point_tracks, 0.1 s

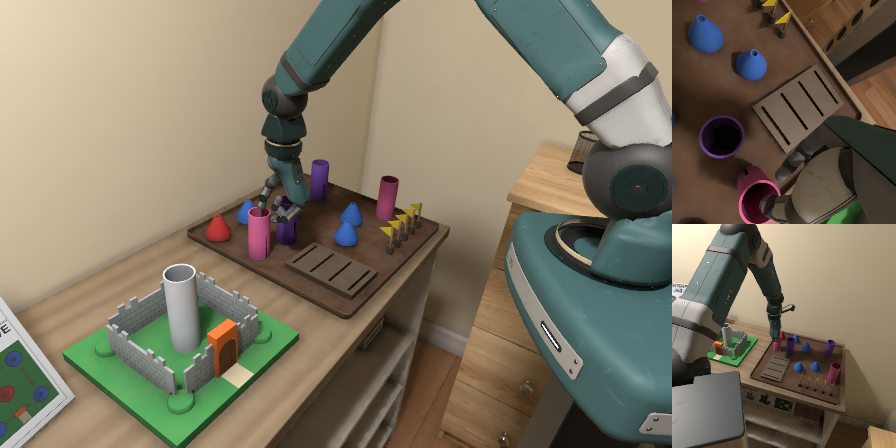R -129 -25 890, -62 52 58, 68 73 7, 10, tips 15 29 124, 15 64 125, 6 44 74. Base. Camera 557, 9 -86 -51
0: (304.7, 174.1, 0.820)
1: (263.5, 204.6, 0.889)
2: (274.0, 215.8, 0.891)
3: (0.015, 0.029, 0.124)
4: (0.015, 0.064, 0.125)
5: (0.006, 0.044, 0.074)
base: (0.000, 0.000, 0.000)

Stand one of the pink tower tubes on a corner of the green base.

0: (303.9, 183.2, 0.828)
1: (263.1, 212.6, 0.897)
2: (273.6, 223.8, 0.899)
4: (0.015, 0.065, 0.125)
